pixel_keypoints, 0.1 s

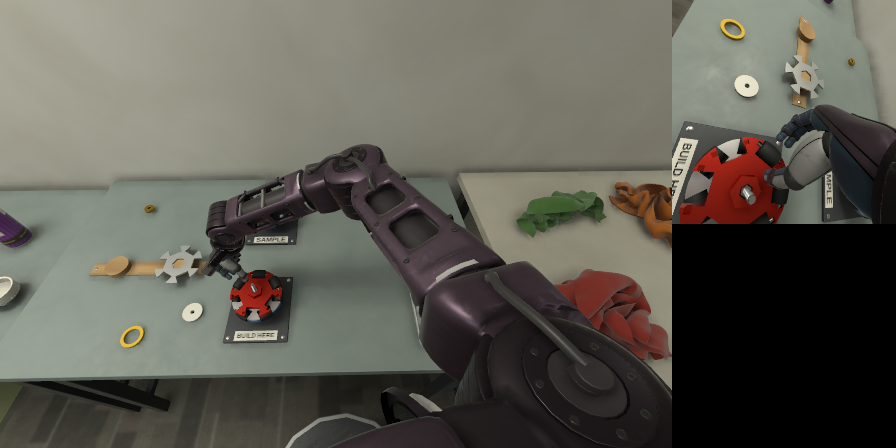R -232 122 671, 30 72 62, -84 -11 53, 37, tips 13 14 105, 20 63 105, 5 64 105, -9 34 53, -19 33 48. Base. Head -31 50. Camera 690, 0 -64 -77

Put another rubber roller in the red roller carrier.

R380501467418561470401554472t500499500i500500500m500500500r500500502l500500500 B500500500
